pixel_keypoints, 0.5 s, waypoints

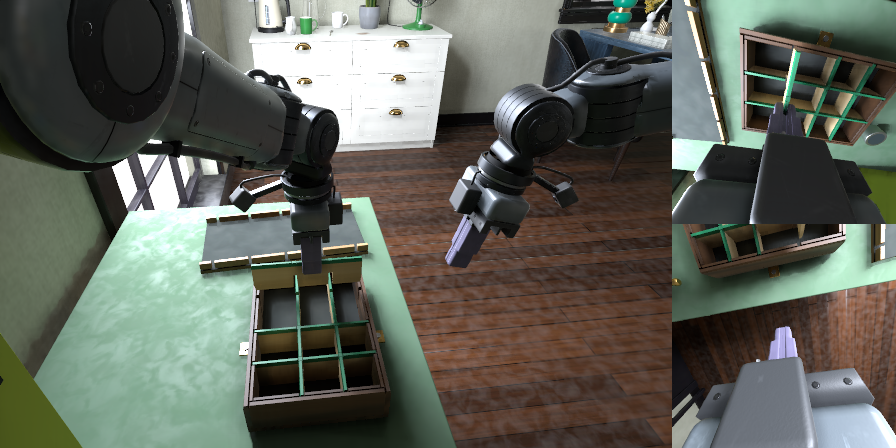R 177 48 578, -25 81 53, -11 -56 82, 0. L -37 60 613, 0 82 57, 11 57 -81, 4. Camera 518, 0 -82 -57

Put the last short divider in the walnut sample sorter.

R659441500623555500618541500 L472464510475570511474557505
